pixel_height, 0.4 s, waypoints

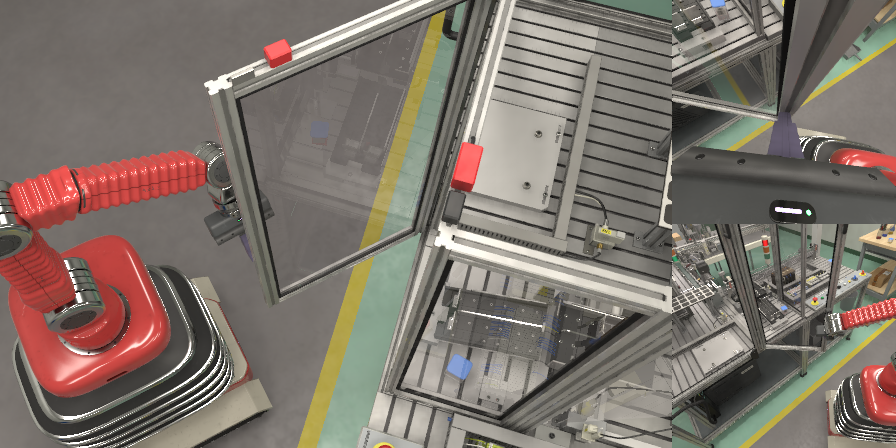R -151 1511 542, 27 85 -45, -85 0 -52, 0. Camera 1664, 0 92 39, 100 0 0

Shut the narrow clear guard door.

R288306153500474499500
